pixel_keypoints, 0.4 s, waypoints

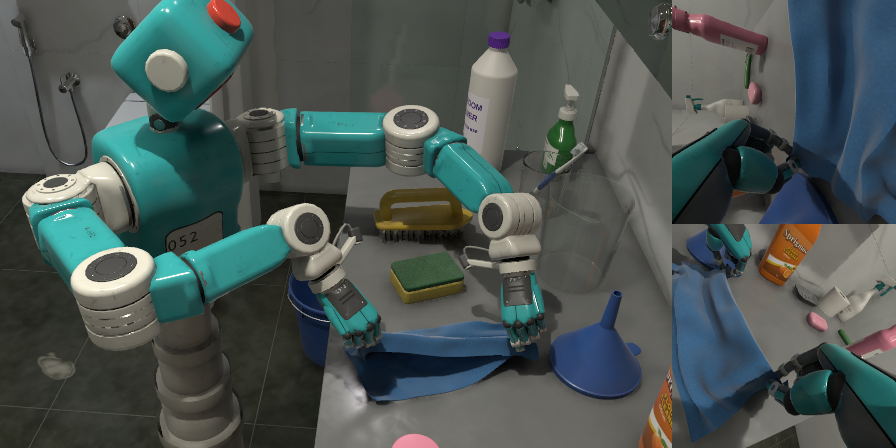R 36 141 807, 15 72 68, 65 44 -61, 0, tips 12 26 81, 12 36 82, 5 30 42, -6 29 37, -14 28 34. L 239 152 847, 35 82 46, 28 -56 78, 0, tips 9 -26 80, 12 -37 81, 4 -29 42, -6 -28 37, -14 -28 34. Camera 654, 1 -82 -58

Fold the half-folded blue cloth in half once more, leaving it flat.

R533630485537717486549731487t500510496i501491496m500500500r500500500l500500500 L660577505t501493497i501509496m500500500r500500500l500500500
